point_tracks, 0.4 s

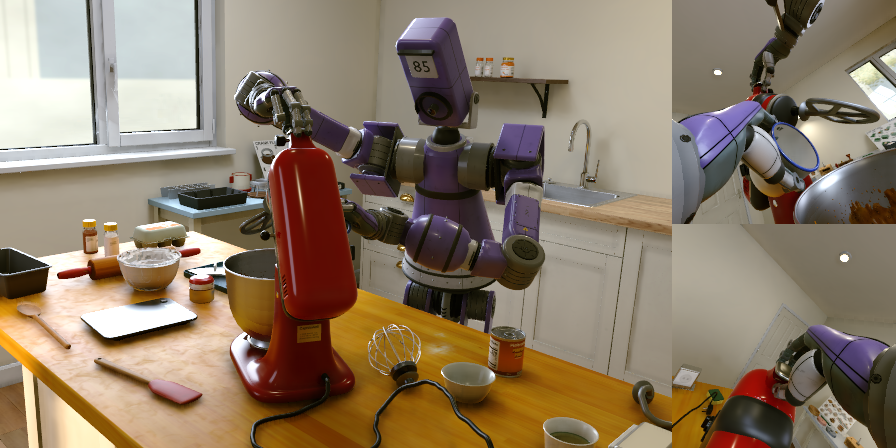R -65 -154 1184, 29 85 -45, 25 -52 -82, 27, tips 16 27 123, 25 70 126, 5 70 127, -11 43 55. L -35 24 1314, -63 55 -55, 18 79 58, 76, tips 17 -1 126, 20 -94 127, 4 -90 125, -13 -90 121. Base. Camera 587, 3 -97 -23
0: (281.0, 85.1, 1.237)
1: (295.4, 144.4, 1.203)
2: (300.8, 127.8, 1.164)
3: (0.016, 0.027, 0.123)
4: (0.025, 0.070, 0.126)
5: (0.005, 0.070, 0.127)
6: (-0.011, 0.043, 0.055)
10: (355.0, 202.8, 1.380)
11: (322.2, 253.9, 1.342)
12: (312.5, 215.8, 1.287)
13: (0.017, -0.001, 0.126)
14: (0.020, -0.094, 0.127)
15: (0.004, -0.090, 0.125)
16: (-0.013, -0.090, 0.121)
base: (0.000, 0.000, 0.000)

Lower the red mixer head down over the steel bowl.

0: (281.3, 85.8, 1.236)
1: (296.7, 142.6, 1.196)
2: (300.4, 131.2, 1.170)
3: (0.019, 0.058, 0.110)
4: (0.022, 0.053, 0.121)
5: (0.006, 0.053, 0.121)
10: (370.3, 197.0, 1.348)
11: (325.4, 240.9, 1.343)
12: (325.4, 220.8, 1.273)
13: (0.016, -0.033, 0.124)
14: (0.020, -0.082, 0.129)
15: (0.004, -0.077, 0.124)
16: (-0.013, -0.087, 0.122)
